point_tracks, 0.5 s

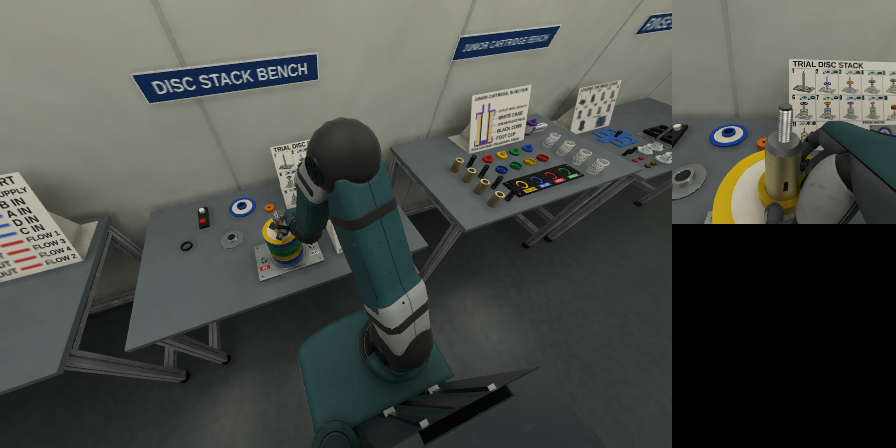R -207 17 825, -61 45 65, 6 -79 61, 25, tips 17 19 107, 16 74 107, 6 45 62. Base. Camera 850, 0 -62 -79
0: (295.1, 211.7, 0.747)
1: (277.5, 232.6, 0.811)
2: (280.2, 222.8, 0.839)
3: (0.017, 0.019, 0.107)
4: (0.016, 0.074, 0.107)
5: (0.006, 0.045, 0.062)
base: (0.000, 0.000, 0.000)

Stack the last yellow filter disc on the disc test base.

0: (296.9, 208.4, 0.731)
1: (278.5, 230.9, 0.793)
2: (282.1, 218.7, 0.827)
3: (0.015, 0.011, 0.115)
4: (0.015, 0.083, 0.114)
5: (0.006, 0.044, 0.065)
